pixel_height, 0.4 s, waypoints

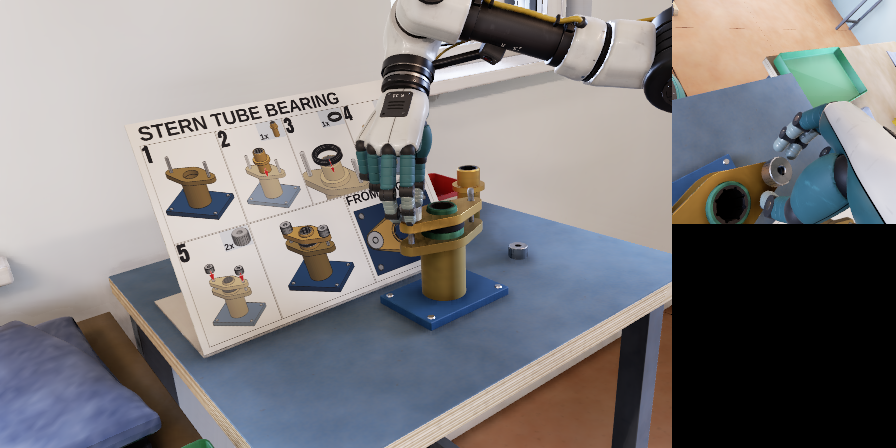R 69 237 688, 1 100 0, -40 1 -92, 41, tips 15 19 124, 24 74 125, 7 75 125, -10 40 66, -21 39 59. Base. Camera 383, -3 34 94, 100 9 0

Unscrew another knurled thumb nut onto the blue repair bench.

R409205146500554500501t500500500m500500500r500500500l500500500 B500500500
